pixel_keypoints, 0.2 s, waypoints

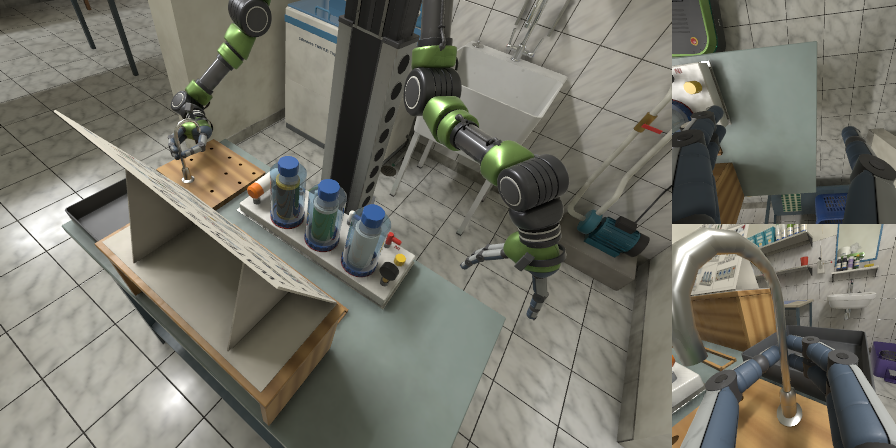R -434 -199 934, -11 75 -65, -99 -16 -2, 3, tips 0 -11 145, 12 9 146, -12 9 146. L 326 122 663, -12 64 76, 66 62 -42, 126, tips 0 75 145, 12 -73 147, -12 -73 147. Base. Camera 750, 12 -64 -76

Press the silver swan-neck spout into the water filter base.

R360352493348390492342388493t500511495i500491496m500491497 L696538500t500500500i500500500m500500500 B500500500
